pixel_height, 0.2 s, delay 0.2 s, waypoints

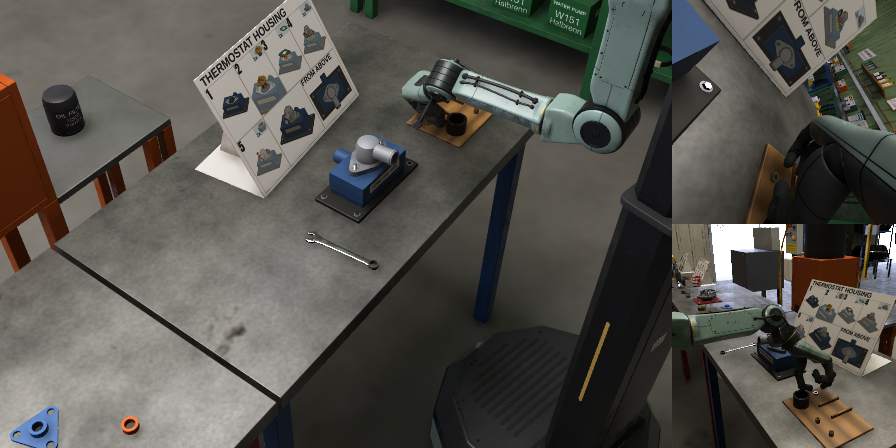R 206 1253 1548, 35 90 25, -59 0 81, 11, tips 22 35 129, 23 78 131, 8 52 90, -13 48 79. Camera 1276, -1 72 69, 100 1 0

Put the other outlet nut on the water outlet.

R428119016500497500501t500500500i500500500m500500499r500500500
